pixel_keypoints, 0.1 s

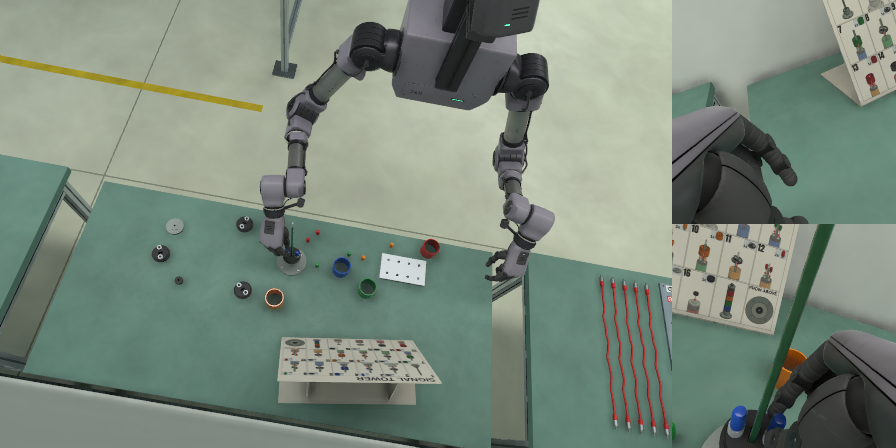R -159 83 1433, 21 52 83, -28 85 -45, 0, tips 14 36 124, 21 58 126, 5 43 69, -12 41 61, -27 39 55. L 483 146 1411, -39 33 86, 5 -93 38, 14, tips 15 -26 125, 22 -67 126, 5 -43 74, -11 -40 66, -27 -37 59. Base. Camera 1452, 10 -40 -91

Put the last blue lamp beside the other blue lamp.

R437510504450536502449541505t501506498i500495498m500500500r500500500l500500500 L680553500651558501652578499t500500500i500500500m500500500r500500500l500500500 B500500500
